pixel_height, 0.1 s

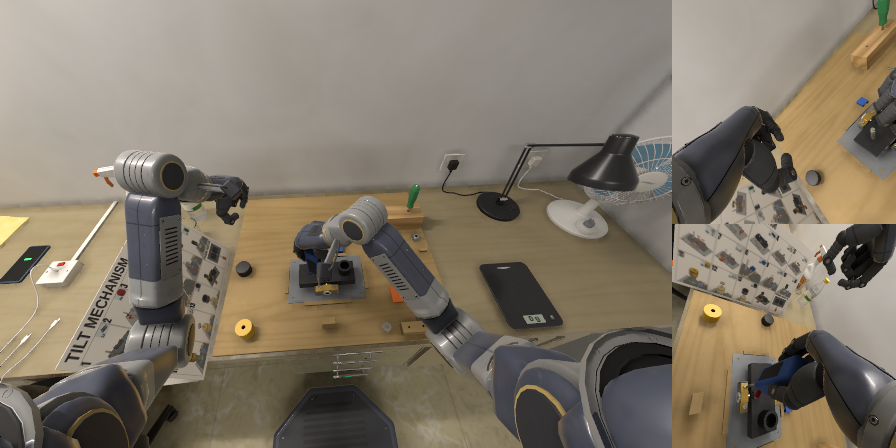R -56 527 325, 2 100 5, -90 0 43, 35, tips 19 21 125, 21 72 125, 4 71 125, -13 70 121, -28 68 109. L -236 436 399, 0 100 0, -20 0 -98, 11, tips 18 -29 107, 17 -65 108, 7 -44 74, -10 -40 66, -22 -39 59. Base. Head -4 50. Camera 761, 0 77 64, 100 0 0

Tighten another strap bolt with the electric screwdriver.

R313259230500500500485t499537486i500480494m500487496r501495499l500500500 L239212325500500500499t500500500i500500500m500500500r500500500l500500500 B500500500
